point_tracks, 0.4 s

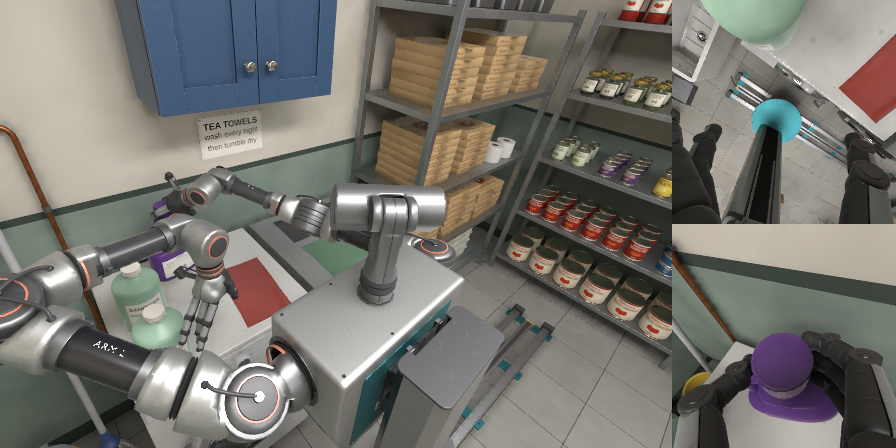R -583 -52 1162, -81 21 55, 40 -49 77, 50, tips 0 -36 144, 23 27 147, 0 32 146, -23 32 146. L -296 227 864, -8 82 56, 32 -51 80, 126, tips 0 76 145, 23 -101 130, 0 -74 147, -23 -101 130. Base. Camera 932, 8 -82 -56
0: (182.3, 199.0, 1.096)
1: (153.8, 212.6, 1.135)
2: (170.1, 203.0, 1.189)
3: (0.000, -0.036, 0.144)
4: (0.023, 0.027, 0.147)
5: (0.000, 0.032, 0.146)
6: (-0.023, 0.032, 0.146)
10: (211.3, 278.7, 0.796)
11: (233.1, 293.9, 0.922)
12: (198.7, 336.4, 0.805)
13: (0.000, 0.076, 0.145)
14: (0.023, -0.101, 0.130)
15: (0.000, -0.074, 0.147)
16: (-0.023, -0.101, 0.130)
base: (0.000, 0.000, 0.000)

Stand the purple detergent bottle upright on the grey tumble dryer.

0: (185.4, 193.9, 1.089)
1: (158.4, 206.5, 1.134)
2: (171.4, 199.2, 1.177)
3: (0.000, -0.003, 0.133)
4: (0.023, 0.009, 0.142)
5: (0.000, 0.013, 0.142)
6: (-0.023, 0.013, 0.142)
10: (211.5, 278.6, 0.796)
11: (233.2, 293.8, 0.922)
12: (198.8, 336.2, 0.806)
14: (0.023, -0.102, 0.129)
16: (-0.023, -0.102, 0.129)
